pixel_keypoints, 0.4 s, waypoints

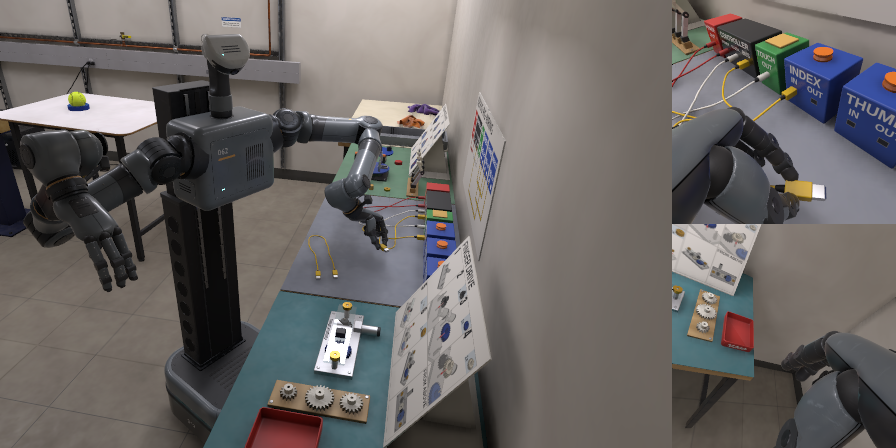R -418 75 842, -4 89 46, 78 32 -54, 96, tips 17 -13 122, 29 106 123, 6 107 125, -18 107 121. L 140 62 1439, 31 95 9, -54 26 -80, 0, tips 14 -34 123, 24 -58 124, 6 -45 64, -13 -42 57. Base. Camera 789, 4 -89 -46

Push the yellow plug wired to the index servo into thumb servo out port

R261471500 L536487472552538488552535484t507475490i498525487m500500500r500499499 B500500500
